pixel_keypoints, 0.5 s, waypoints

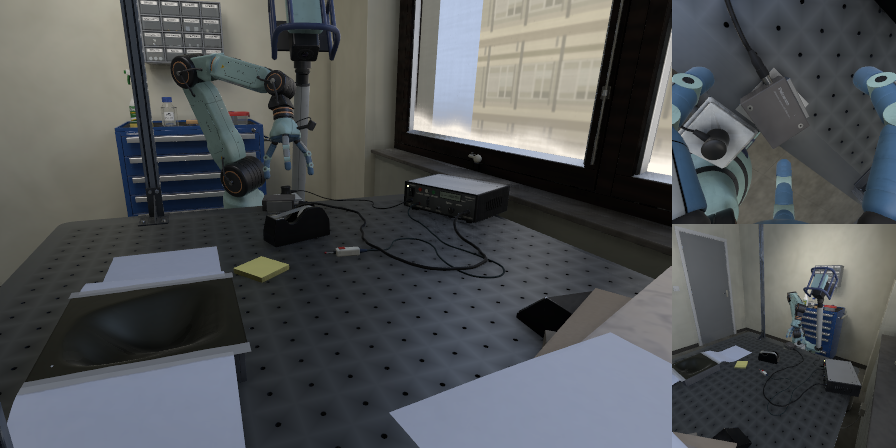R -137 -155 1227, 10 99 -5, -82 6 -57, 131, tips 0 -73 146, 63 36 147, -64 37 147. Camera 338, 0 -95 -30

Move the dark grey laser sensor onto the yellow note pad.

R441372513463434504419428514t500499500i499500500m501499500
